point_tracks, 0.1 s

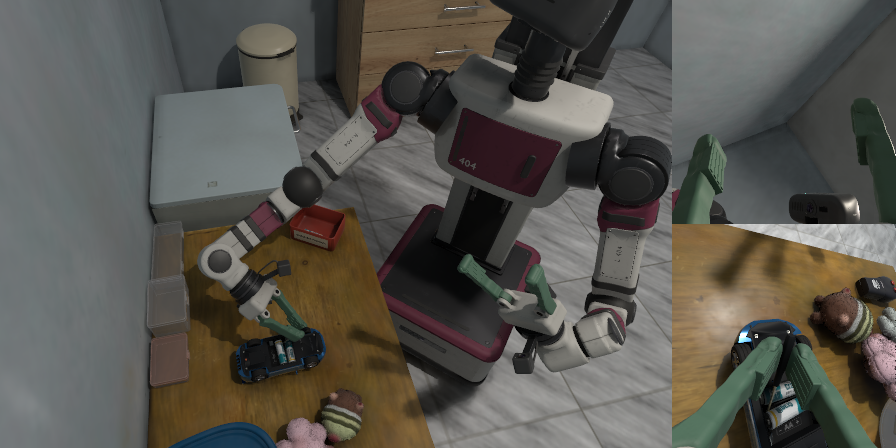R -77 211 902, 69 68 25, -21 52 -83, 6. L 230 66 641, -63 -64 -44, 53 6 -84, 100. Camera 909, 3 -65 -76
0: (251.6, 290.5, 0.873)
1: (298.0, 324.5, 0.913)
2: (294.3, 333.9, 0.891)
10: (534.7, 316.4, 0.694)
11: (535.9, 276.6, 0.591)
12: (464.6, 264.3, 0.692)

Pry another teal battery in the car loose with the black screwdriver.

0: (251.1, 289.7, 0.878)
1: (297.4, 324.1, 0.916)
2: (293.8, 333.2, 0.893)
10: (534.5, 316.3, 0.694)
11: (535.7, 276.5, 0.591)
12: (464.5, 264.2, 0.692)
